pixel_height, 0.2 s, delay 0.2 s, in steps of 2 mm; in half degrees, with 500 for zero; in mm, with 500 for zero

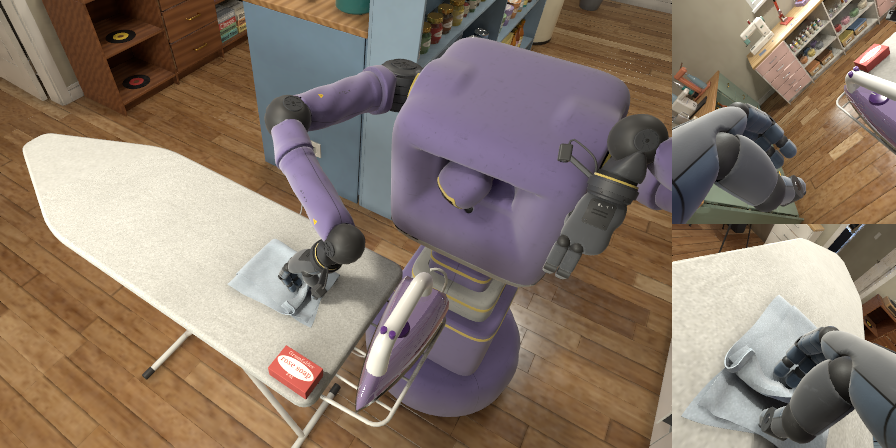R -63 810 557, 6 100 -4, -84 8 54, 36, tips 17 15 106, 26 66 107, 7 66 107. L 348 574 447, 0 100 0, 55 0 83, 21, tips 17 -22 106, 26 -58 106, 7 -58 106. Camera 1713, 0 74 67, 100 0 0

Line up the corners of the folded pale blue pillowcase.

R315295452500500500501t500500501i500501500m500500500 L559260569500500500499t500500500
